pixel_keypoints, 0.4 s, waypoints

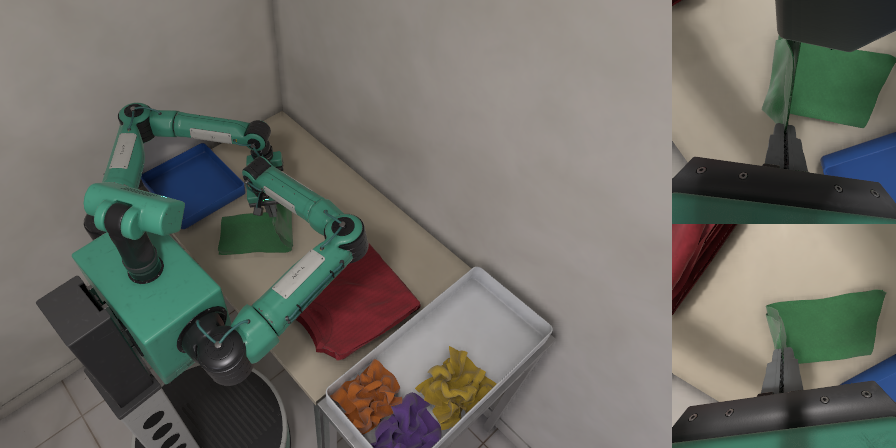R -202 -36 1760, 10 54 84, -99 13 3, 2. L -215 -129 1833, 12 67 73, -99 13 3, 3. Base. Camera 1543, 0 -61 -79

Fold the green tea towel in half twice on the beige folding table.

R412458509424489508421490509 L412410509420449508424449508 B500500500
